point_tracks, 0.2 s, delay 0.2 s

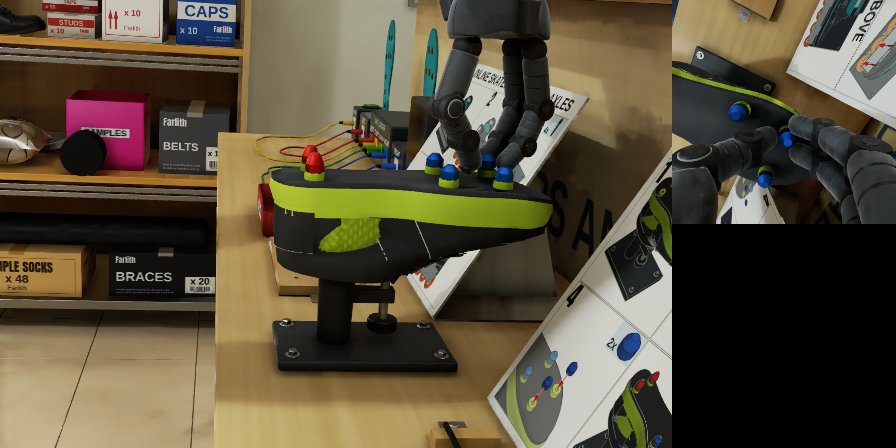R 154 -75 894, -6 96 26, 87 -8 49, 10, tips 0 -18 177, 15 14 178, -15 16 178. Base. Camera 359, 7 -96 -26
0: (497.0, 31.4, 0.863)
1: (472.5, 150.8, 0.886)
2: (495.6, 149.8, 0.901)
3: (0.000, -0.018, 0.177)
4: (0.015, 0.014, 0.178)
5: (-0.015, 0.016, 0.178)
base: (0.000, 0.000, 0.000)

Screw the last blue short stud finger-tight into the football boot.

0: (498.2, 31.9, 0.863)
1: (473.2, 151.5, 0.885)
2: (496.8, 150.0, 0.903)
4: (0.015, 0.017, 0.178)
5: (-0.015, 0.017, 0.178)
